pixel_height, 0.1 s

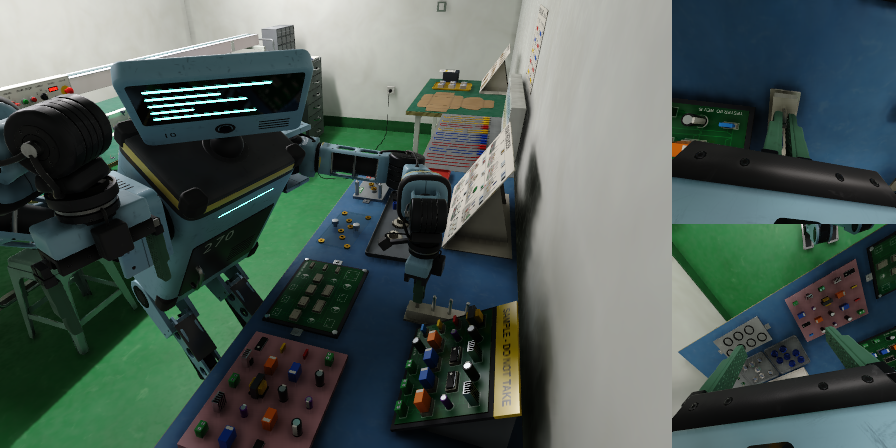R -280 337 406, 0 100 0, 58 0 81, 110. L 174 620 727, 0 100 0, 43 0 90, 7. Base. Camera 682, -1 51 86, 100 2 0

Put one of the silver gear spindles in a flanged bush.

R120294345 L418290075500500500493 B500500500
